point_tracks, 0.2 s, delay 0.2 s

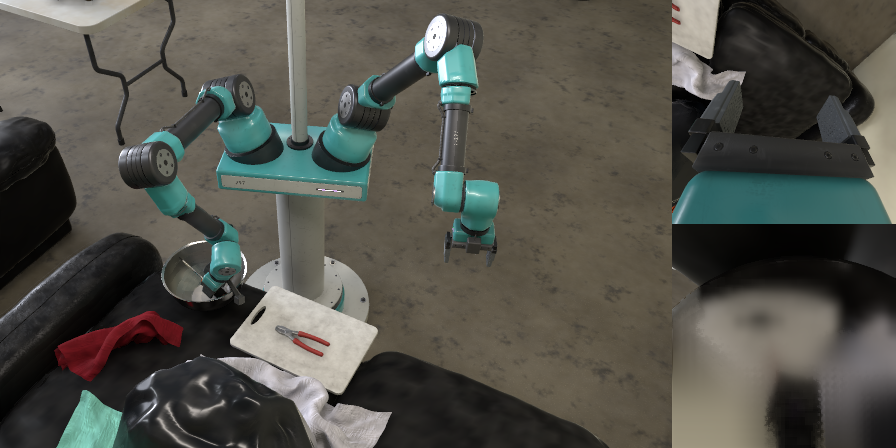R -381 197 1963, -35 50 80, -57 56 -60, 45. L 329 81 1568, -1 73 69, 99 9 -8, 94. Camera 2057, 1 -73 -69
0: (220.8, 269.1, 1.868)
1: (220.1, 279.5, 1.983)
2: (205.9, 292.4, 1.944)
10: (474.8, 220.2, 1.486)
11: (490.0, 257.4, 1.564)
12: (443.9, 253.1, 1.573)

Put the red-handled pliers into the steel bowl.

0: (219.4, 262.1, 1.846)
1: (218.8, 273.1, 1.961)
2: (204.4, 286.0, 1.922)
10: (474.9, 220.2, 1.486)
11: (490.0, 257.5, 1.564)
12: (443.9, 253.1, 1.573)
